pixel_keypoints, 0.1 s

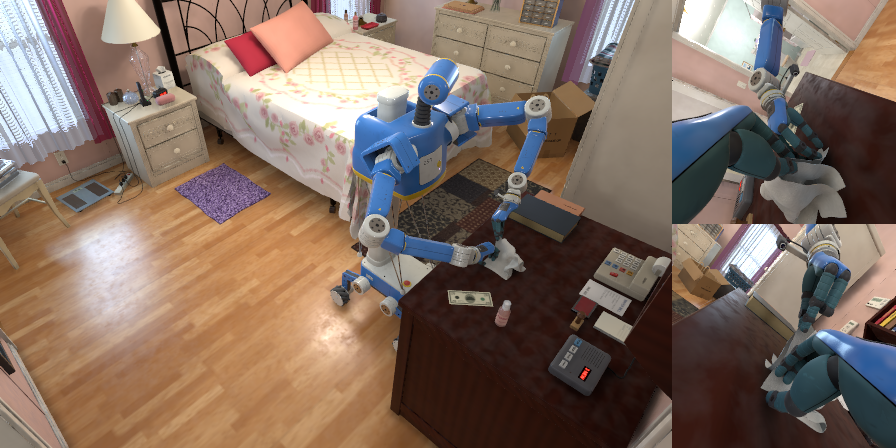R 596 142 1753, 40 53 74, 78 -63 3, 22, tips 15 30 124, 21 67 125, 4 66 125. L 636 51 1738, 6 95 30, 71 -25 65, 0, tips 13 -40 125, 16 -53 126, 6 -45 63. Base. Camera 2121, -2 -75 -66

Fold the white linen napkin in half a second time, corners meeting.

R643531499643560499654547499t499494501i500499500m500500500 L662473499t503482493i504519492m500500500 B500500500
